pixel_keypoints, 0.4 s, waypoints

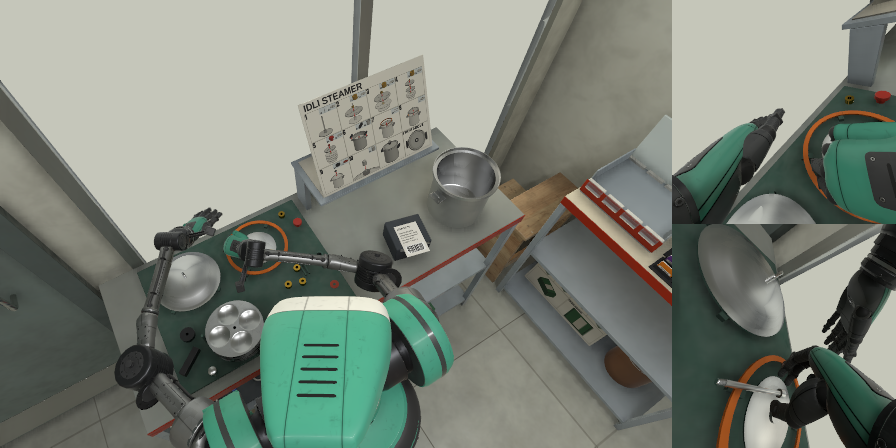R -292 89 1370, 15 13 98, -94 -30 18, 32, tips 15 25 125, 24 75 125, 6 69 125, -10 40 66, -22 39 60. L -384 49 1352, 26 49 83, 11 84 -53, 28, tips 56 -104 74, 26 -140 101, 4 -154 102, -17 -145 98, -39 -120 89. Base. Camera 1252, 0 -54 -84

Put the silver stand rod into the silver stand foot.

R392532488413539489401533488t500501499i500494501m500500500r500500500l501499499 L357494500377534498378510502t500500500i501497496m501501500r500500501l499498497
